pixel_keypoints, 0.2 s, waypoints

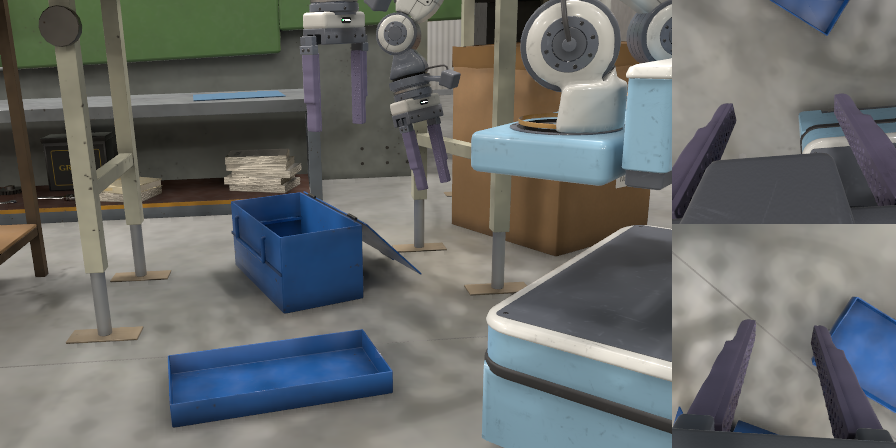R 163 -76 1173, 25 96 11, -76 26 -59, 45. L 2 -143 947, 3 96 27, 66 -22 72, 80. Camera 580, -3 -96 -27

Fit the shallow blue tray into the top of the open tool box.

R547378511583471499554487503 L498205500
